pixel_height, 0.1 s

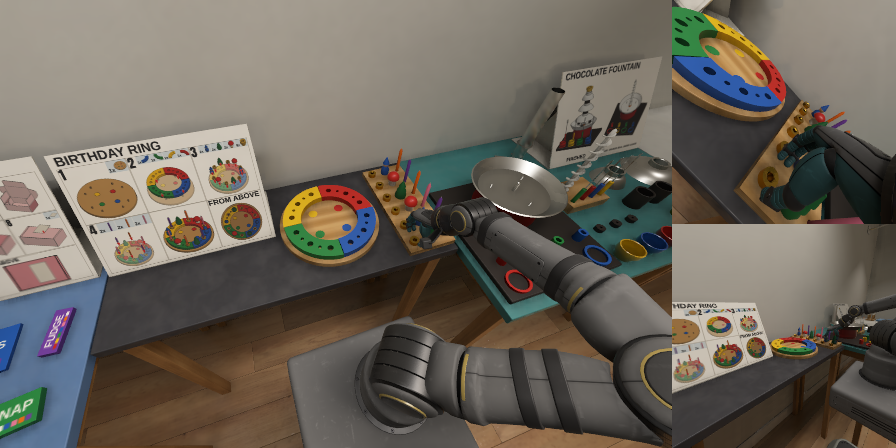R 209 569 424, 0 100 0, -31 0 95, 38, tips 13 14 105, 17 65 105, 4 65 105. Base. Camera 618, 0 78 63, 100 0 0

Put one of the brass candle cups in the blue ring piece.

R414238036500500500499t500500500i500499500m500500500 B500500500
